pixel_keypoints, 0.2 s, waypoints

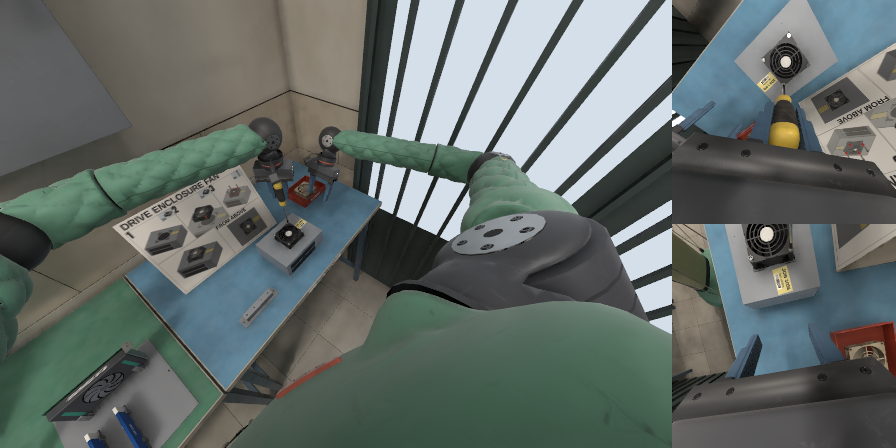R -70 -118 879, -26 84 48, -81 -46 36, 66. L -185 -99 745, 0 63 78, -100 3 -3, 29. Base. Head -38 50. Camera 768, 0 -64 -77

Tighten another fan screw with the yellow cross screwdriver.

R488410500490461500473447500 L435407496441454497446453496 B500500500 E502500
